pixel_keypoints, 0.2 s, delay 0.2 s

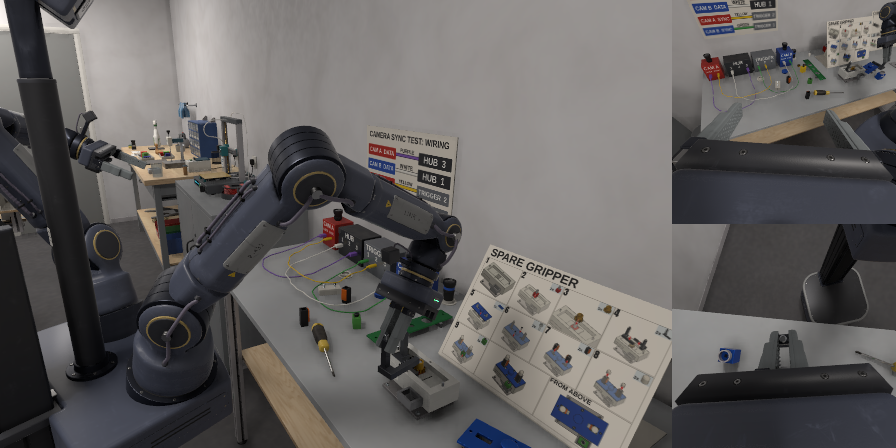R 92 215 777, -42 90 -8, -64 -23 73, 11. L -541 -147 1168, 89 38 26, 12 35 -93, 110. Base. Camera 1497, 0 -95 -30

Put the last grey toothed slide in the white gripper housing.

R581575538568671531558666514 L254389500
